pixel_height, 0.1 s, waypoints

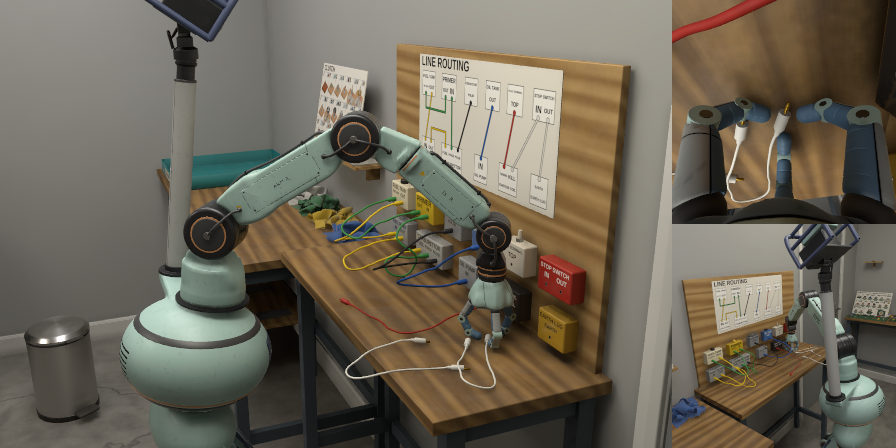R 318 714 1414, 0 100 0, 88 0 -47, 32, tips 0 -25 133, 21 12 133, -21 12 133. Base. Camera 714, -1 29 96, 100 2 0

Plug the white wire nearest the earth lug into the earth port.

R488340001500500500493t500507500i495497500m505497500 B500500500
